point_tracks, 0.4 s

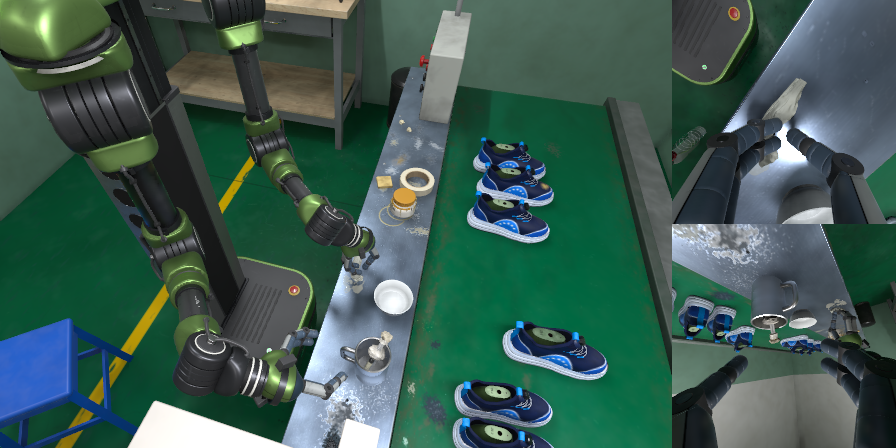R -23 257 755, 65 -2 76, -62 -60 51, 79, tips 0 -49 145, 12 48 147, -12 48 146. L 70 119 1090, 13 61 78, 95 -29 7, 4, tips 0 11 145, 12 -10 146, -12 -9 146. Camera 1680, -1 -64 -77
0: (275.3, 376.4, 0.664)
1: (339.1, 377.0, 0.729)
2: (308.1, 337.2, 0.780)
3: (0.000, -0.049, 0.145)
4: (0.012, 0.048, 0.147)
5: (-0.012, 0.048, 0.146)
10: (356.7, 240.9, 0.997)
11: (364.4, 264.4, 1.091)
12: (356.2, 267.0, 1.089)
13: (0.000, 0.011, 0.145)
14: (0.012, -0.010, 0.146)
15: (-0.012, -0.009, 0.146)

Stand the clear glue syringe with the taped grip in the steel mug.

0: (275.4, 376.4, 0.664)
1: (339.3, 377.1, 0.729)
2: (308.0, 337.0, 0.781)
3: (0.000, -0.048, 0.145)
10: (355.4, 245.8, 0.988)
11: (362.9, 267.9, 1.085)
12: (354.7, 271.7, 1.081)
13: (0.000, 0.011, 0.146)
14: (0.012, -0.013, 0.147)
15: (-0.012, -0.010, 0.146)
